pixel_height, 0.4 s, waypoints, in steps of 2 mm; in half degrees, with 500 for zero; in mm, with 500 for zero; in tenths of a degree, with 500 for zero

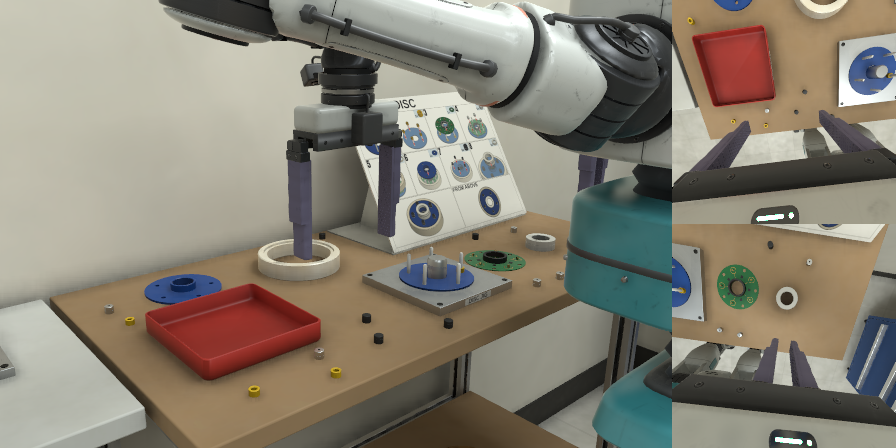R 446 264 1106, 0 100 0, 77 0 63, 22. L 13 249 775, 0 100 0, 76 0 65, 128. Base. Camera 1236, 0 29 96, 100 0 0

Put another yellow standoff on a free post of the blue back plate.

R590186486 L340283471500484500464 B500500500
